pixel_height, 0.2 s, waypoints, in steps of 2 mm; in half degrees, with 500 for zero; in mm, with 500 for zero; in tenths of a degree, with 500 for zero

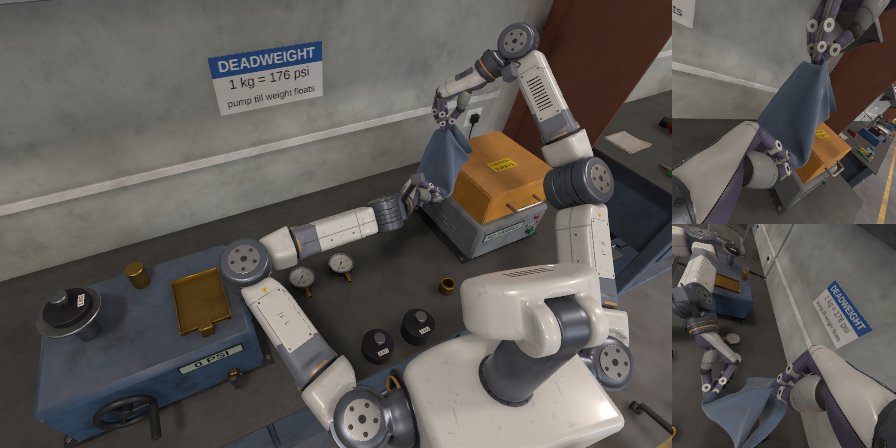R 279 460 799, 0 100 -1, -98 0 22, 0, tips 15 44 124, 23 53 127, 4 51 125, -13 47 122, -27 49 109. L 280 621 711, 89 42 17, 17 4 -98, 0, tips 14 -44 124, 22 -52 126, 4 -42 123, -13 -47 121, -27 -49 109. Base. Camera 1854, 1 72 70, 100 -1 0

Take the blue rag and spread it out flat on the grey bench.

R445123697500500500500t505537478i496474487m500489494l500500500 L435189629500512525500t506464479i496526487m502505497r500500500l500499500 B500500500
